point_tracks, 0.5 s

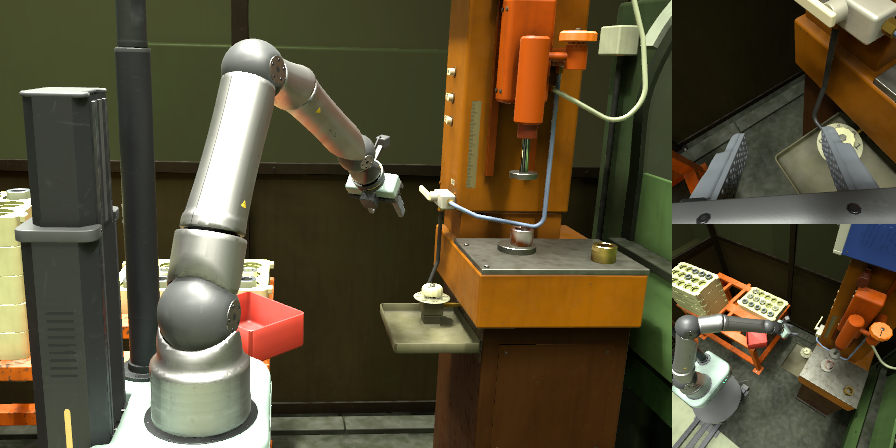R 114 -34 1564, 33 49 81, 89 13 -44, 61. Camera 642, 2 -97 -24
0: (370.0, 179.6, 1.466)
1: (369.0, 205.9, 1.581)
2: (401.7, 210.1, 1.546)

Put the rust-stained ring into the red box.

0: (419.2, 173.8, 1.419)
1: (422.5, 201.4, 1.532)
2: (455.1, 206.8, 1.485)
